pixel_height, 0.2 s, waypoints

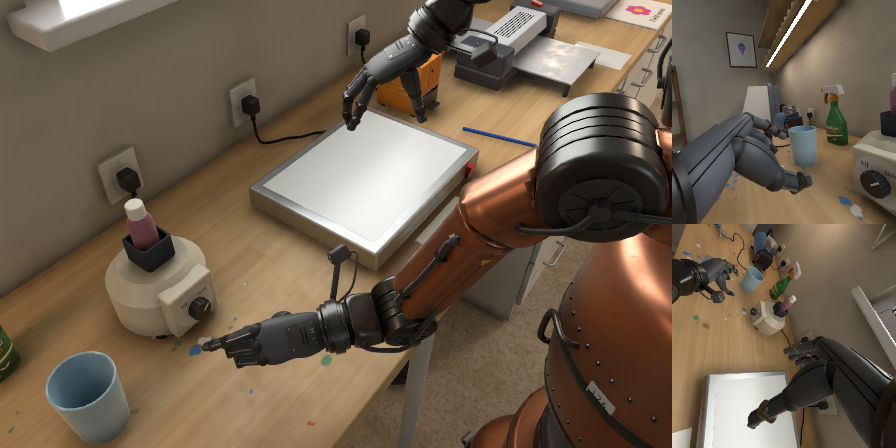R 70 425 669, 0 100 0, -99 0 -14, 81, tips 13 -10 103, 18 89 104, 3 89 105, -11 90 102. L -130 578 414, -82 51 26, 52 50 69, 38, tips 12 -5 104, 12 -74 106, 6 -37 62, -8 -34 55. Camera 682, 0 68 73, 100 0 0

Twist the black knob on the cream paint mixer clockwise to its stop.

done
